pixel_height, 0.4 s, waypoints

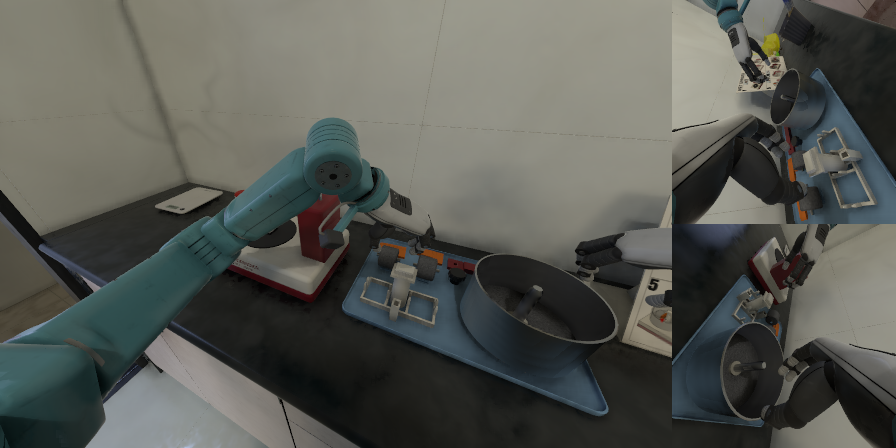R 405 242 223, 33 89 30, -65 -2 76, 50, tips 15 14 124, 21 79 125, 4 79 125. L 110 255 327, 5 91 41, -100 3 6, 50, tips 15 -14 124, 21 -79 125, 4 -79 125. Base. Head 25 32. Camera 447, 0 53 85, 100 0 0

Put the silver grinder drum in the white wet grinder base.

R631303167503484494501t500499500i500500500m500500500 L460250170520555494501t500501500i500500500m500500500 B500500500
